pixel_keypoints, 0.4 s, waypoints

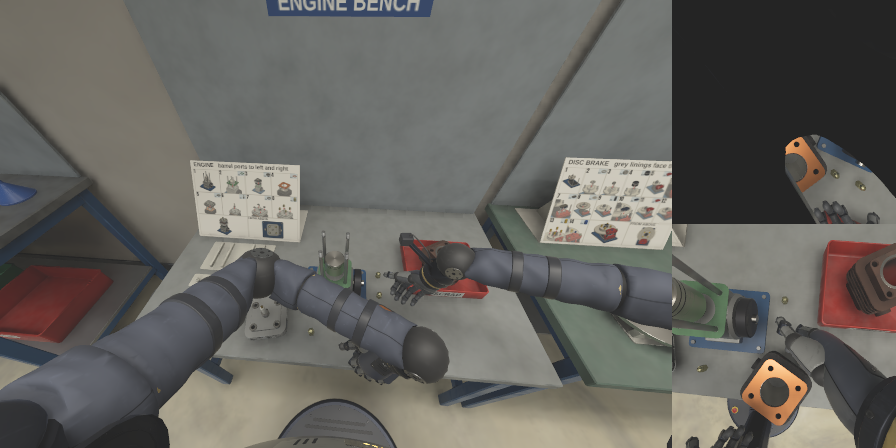R 149 211 598, -56 79 23, 27 -9 96, 0, tips 64 96 80, 23 80 105, 5 84 111, -14 78 106, -32 69 91. L 89 272 538, 17 2 98, 59 -80 -9, 0, tips 65 -95 80, 23 -80 104, 4 -84 111, -13 -78 106, -31 -68 91. Base. Head 5 46. Camera 703, 0 -70 -72

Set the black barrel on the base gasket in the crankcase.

R579578537t499500501i500499500m500501500r500500500 L534716558537667546533676546t500500500i500500500r500500500l500501500 B500500500
